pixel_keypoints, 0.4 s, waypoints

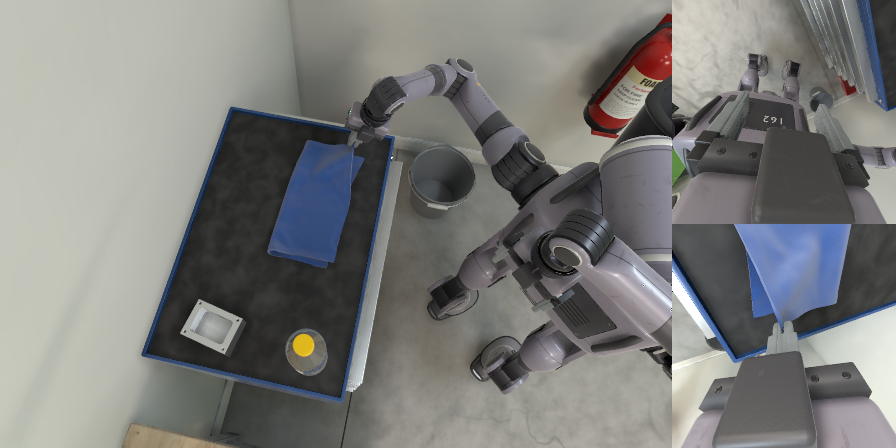R 46 -211 1157, -31 28 91, -93 -29 -22, 2. L 320 96 799, 0 37 93, -54 -78 31, 94. Camera 1070, 0 -37 -93

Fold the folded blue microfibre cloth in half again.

R546351530525384524520380524 L712550500
